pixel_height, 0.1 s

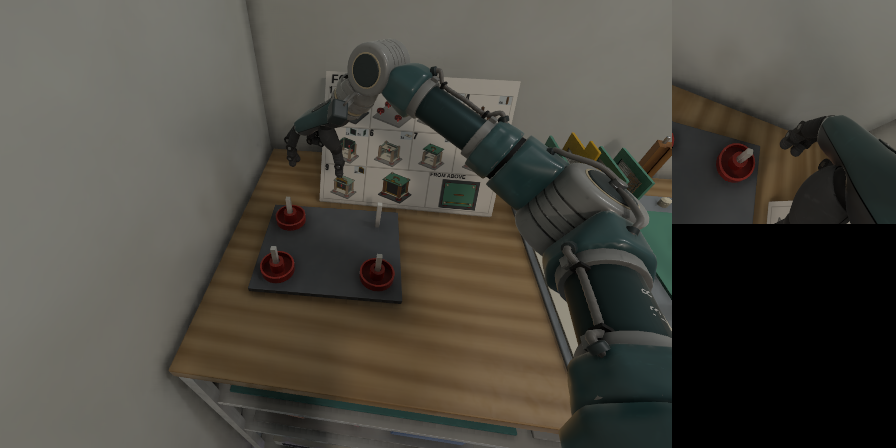R -39 376 512, 0 100 0, -90 0 43, 83, tips 15 -2 124, 23 96 126, 7 96 125, -10 40 66, -21 40 59. Base. Head -7 47. Camera 554, 0 73 68, 100 0 0

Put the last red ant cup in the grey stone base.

R332163185500518500499t500500500i500500500m500501501r500500500l500500500 B500500500
